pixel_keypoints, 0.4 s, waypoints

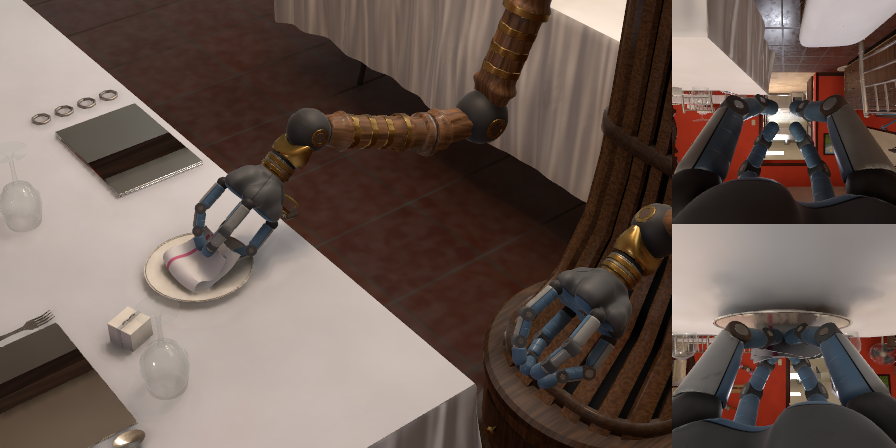R -230 46 2029, -64 77 -2, 9 4 -100, 12, tips 0 -17 175, 15 0 175, 0 15 175, -15 0 174. L 298 214 1672, -68 72 -11, 72 69 10, 30, tips 0 25 179, 25 0 178, 0 -25 179, -25 0 178. Camera 2076, -1 -79 -61

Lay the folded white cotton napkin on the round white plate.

R416460500374534499374536502t500502500i497500499m500497499r502500499 L749624500709729500684692500t500501500i500500500m500500500r500500500
